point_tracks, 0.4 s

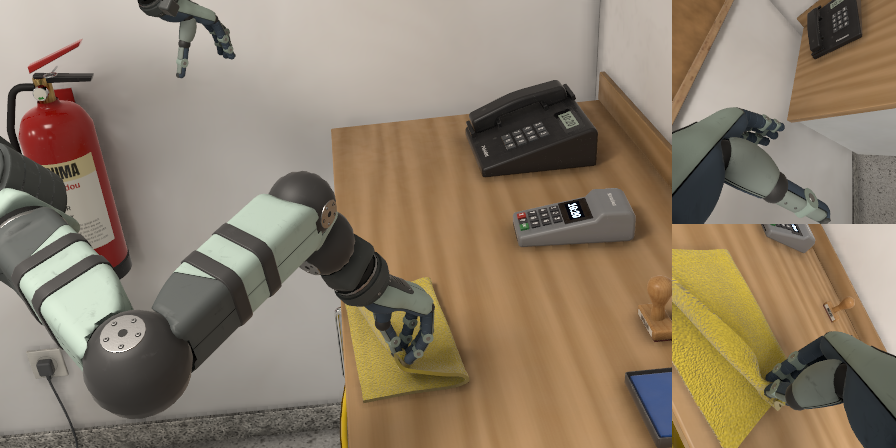R 79 147 1015, 5 88 47, 93 -21 29, 0, tips 12 33 105, 18 43 106, 4 44 106, -11 38 102. L -208 -258 1344, 10 86 49, -68 42 -60, 81, tips 13 10 103, 18 -89 104, 3 -89 105, -11 -90 102. Camera 686, -10 -86 -49
0: (399.6, 259.8, 0.958)
1: (393.3, 347.4, 1.012)
2: (408.4, 343.2, 1.017)
3: (0.012, 0.033, 0.105)
4: (0.018, 0.043, 0.106)
5: (0.004, 0.044, 0.106)
6: (-0.011, 0.038, 0.102)
10: (190.7, -14.3, 1.285)
11: (179.5, 71.0, 1.314)
12: (228.5, 51.7, 1.374)
13: (0.013, 0.010, 0.103)
14: (0.018, -0.089, 0.104)
15: (0.003, -0.089, 0.105)
16: (-0.011, -0.090, 0.102)

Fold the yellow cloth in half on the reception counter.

0: (388.0, 276.7, 0.951)
1: (382.7, 364.0, 1.005)
2: (398.0, 359.7, 1.010)
3: (0.019, 0.076, 0.074)
4: (0.014, 0.016, 0.090)
5: (0.004, 0.029, 0.097)
6: (-0.010, 0.039, 0.102)
10: (190.1, -14.7, 1.283)
11: (179.1, 70.7, 1.313)
12: (228.2, 51.3, 1.373)
